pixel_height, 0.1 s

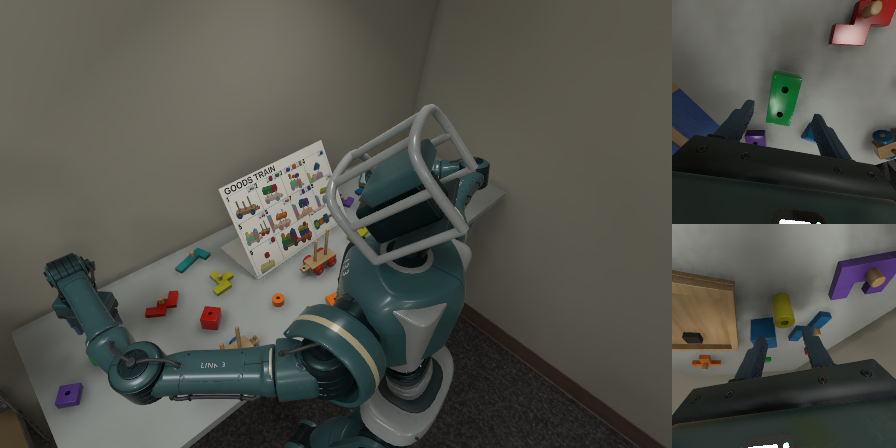R 217 865 1173, 17 83 53, -95 0 30, 49. L -497 847 531, 0 100 0, 100 0 0, 80. Base. Camera 938, 5 66 75, 100 -8 0

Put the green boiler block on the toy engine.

R375192073 L102333071501500500485 B500500500
